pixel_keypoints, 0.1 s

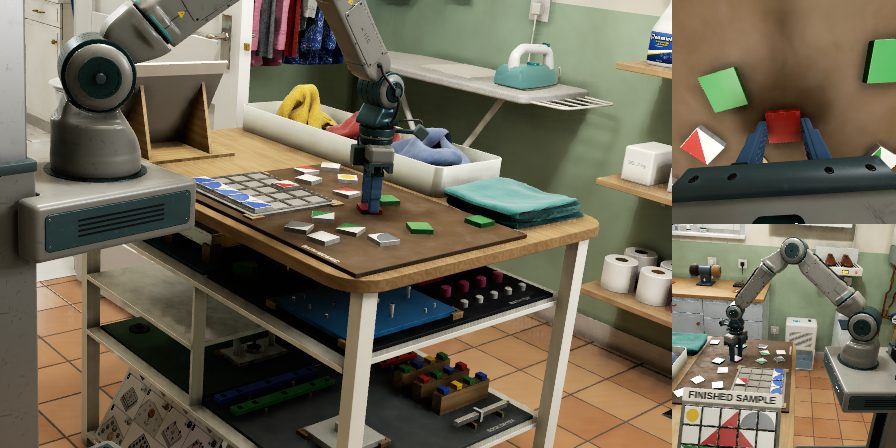R 67 -42 1809, -8 95 30, 21 31 -93, 41. Base. Camera 523, 8 -95 -30

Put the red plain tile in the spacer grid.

R537365499526449497534462500 B500500500
